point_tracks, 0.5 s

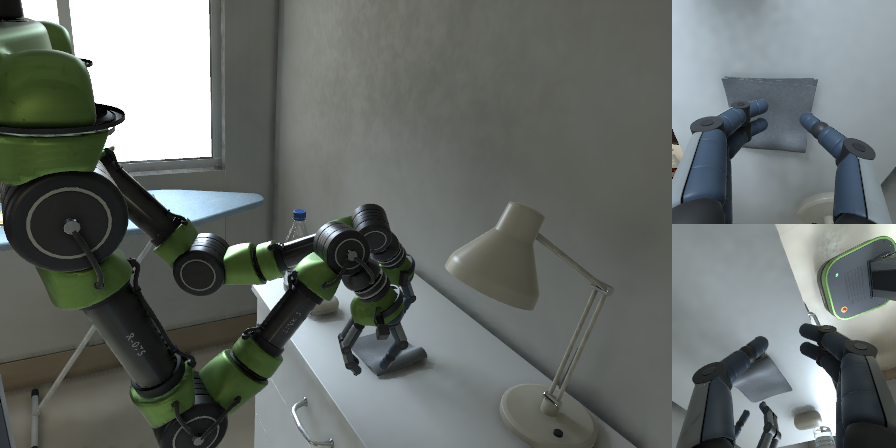R 60 244 925, -8 92 38, -99 -2 -16, 34, tips 0 -26 146, 12 25 146, -12 25 146. L 113 205 1144, -8 92 39, 89 -11 45, 35, tips 0 26 146, 12 -25 147, -12 -25 147. Camera 1633, 8 -92 -39
0: (376.7, 302.8, 0.879)
1: (384.2, 361.1, 0.929)
2: (354.2, 361.7, 0.921)
3: (0.000, -0.026, 0.146)
4: (0.012, 0.025, 0.146)
5: (-0.012, 0.025, 0.146)
10: (393.7, 268.5, 1.097)
11: (397.4, 314.6, 1.156)
12: (376.3, 319.5, 1.131)
13: (0.000, 0.026, 0.146)
14: (0.012, -0.025, 0.147)
15: (-0.012, -0.025, 0.147)

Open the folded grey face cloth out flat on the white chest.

0: (376.8, 302.8, 0.879)
1: (384.3, 361.0, 0.929)
2: (354.1, 361.7, 0.921)
4: (0.012, 0.025, 0.147)
5: (-0.012, 0.025, 0.147)
10: (392.6, 284.8, 1.114)
11: (396.0, 329.8, 1.172)
12: (375.1, 334.8, 1.147)
13: (0.000, 0.027, 0.146)
14: (0.012, -0.026, 0.147)
15: (-0.012, -0.026, 0.147)
